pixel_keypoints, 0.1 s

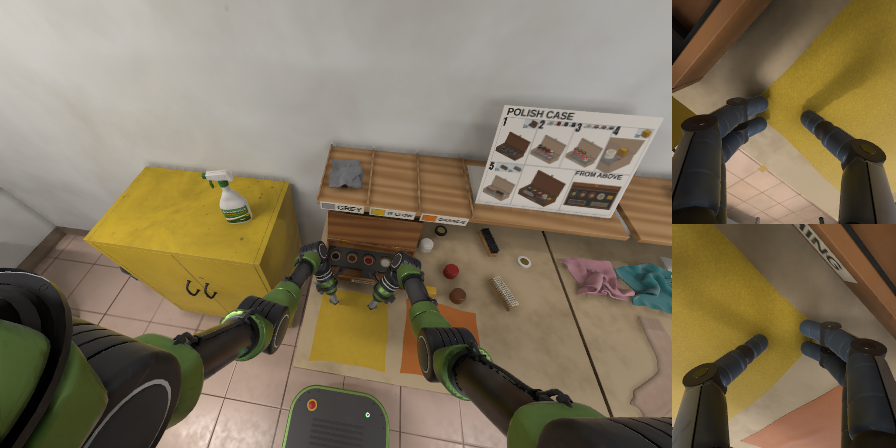R 168 299 1016, 0 59 81, 81 -48 35, 31, tips 0 -24 145, 12 23 146, -12 24 146. L -32 276 1033, 0 59 80, 59 65 -48, 32, tips 0 25 145, 12 -23 147, -12 -24 147. Base. Camera 1812, 0 -59 -80

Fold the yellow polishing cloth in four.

R547597502537623499549609503t500502500i500499500m500499500 L490586502494611504488599499t500497500i500502500m500502500 B500500500
